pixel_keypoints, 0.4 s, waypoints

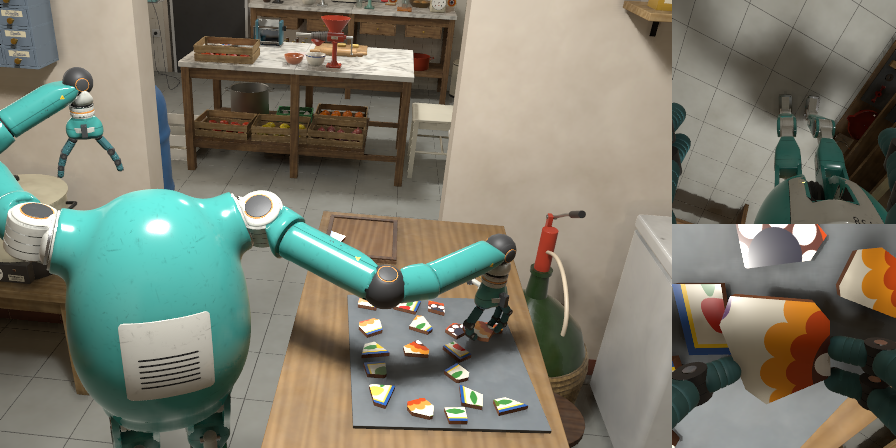R 361 266 1551, -5 89 46, 81 -23 54, 52, tips 0 -36 136, 12 34 136, -12 34 136. L -657 -149 1701, -4 89 46, 95 -11 31, 126, tips 0 75 145, 12 -74 147, -12 -74 147. Base. Camera 993, 4 -89 -46

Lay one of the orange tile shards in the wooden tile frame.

R615548568602613567615601564t500508497i500493499m500494499 L249352500 B500500500
